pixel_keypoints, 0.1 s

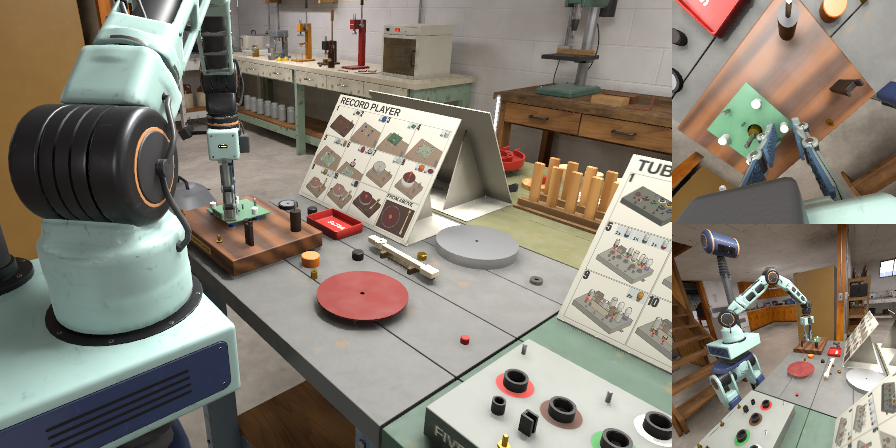R -232 -34 1086, 0 92 40, 13 40 -91, 28. Base. Camera 487, 0 -92 -40

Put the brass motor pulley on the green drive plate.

R391385489396460489395472489 B500500500
